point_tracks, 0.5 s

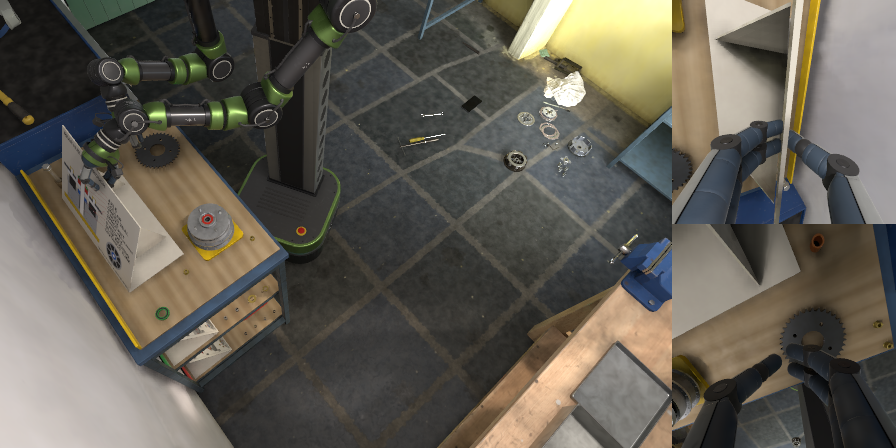R -624 -258 1380, -7 45 89, -36 -84 40, 4, tips 0 -11 146, 12 11 147, -12 11 147. L -654 -106 1211, -40 64 65, -65 31 -70, 0, tips 0 6 145, 12 -8 146, -12 -7 146. Base. Camera 2176, 7 -44 -89
0: (122.6, 115.3, 1.273)
1: (137.1, 143.8, 1.375)
2: (135.6, 137.8, 1.385)
3: (0.000, -0.011, 0.146)
4: (0.012, 0.011, 0.147)
5: (-0.012, 0.011, 0.147)
10: (100.0, 151.9, 1.133)
11: (94.2, 185.4, 1.204)
12: (101.6, 183.6, 1.218)
13: (0.000, 0.006, 0.145)
14: (0.012, -0.008, 0.146)
15: (-0.012, -0.007, 0.146)
base: (0.000, 0.000, 0.000)

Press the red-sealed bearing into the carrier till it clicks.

0: (122.5, 115.3, 1.273)
1: (137.0, 143.7, 1.375)
2: (135.6, 137.8, 1.384)
3: (0.000, -0.011, 0.145)
4: (0.012, 0.010, 0.147)
5: (-0.012, 0.010, 0.146)
10: (109.8, 149.9, 1.151)
11: (100.5, 183.6, 1.216)
12: (107.7, 182.2, 1.231)
13: (0.000, -0.016, 0.132)
14: (0.012, 0.012, 0.136)
15: (-0.012, 0.013, 0.135)
